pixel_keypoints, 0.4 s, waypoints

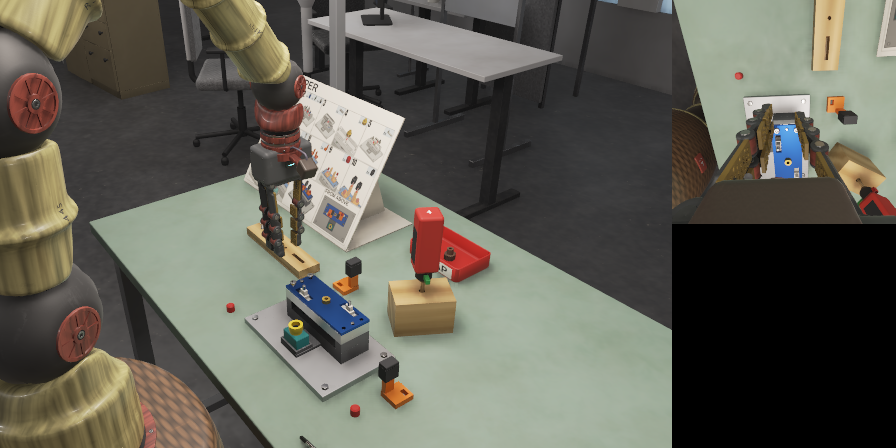R -88 24 1113, 0 86 51, 80 -30 52, 30. Camera 735, 0 -86 -51

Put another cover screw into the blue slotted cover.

R433396621425486616447474613
